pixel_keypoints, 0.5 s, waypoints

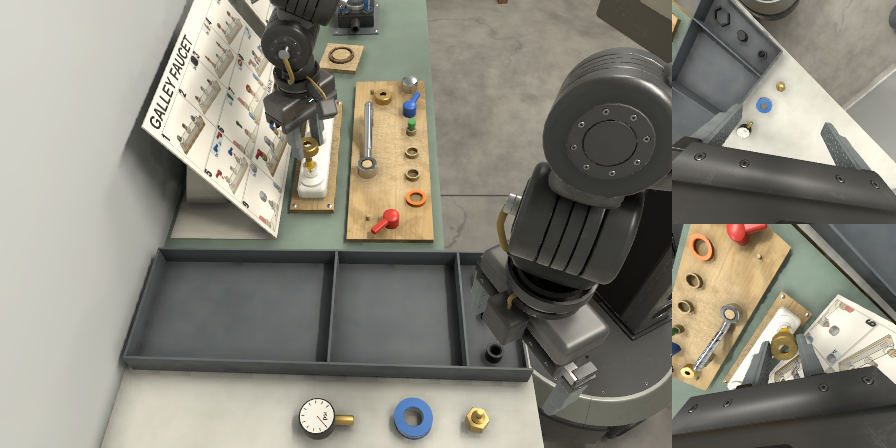R -48 -134 921, 7 62 78, -71 59 -40, 35. L 182 127 551, 7 62 78, 42 69 -58, 110. Camera 761, -7 -62 -78

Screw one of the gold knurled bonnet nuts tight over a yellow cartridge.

R462299506480374503460396506 L705593500721771500641612500
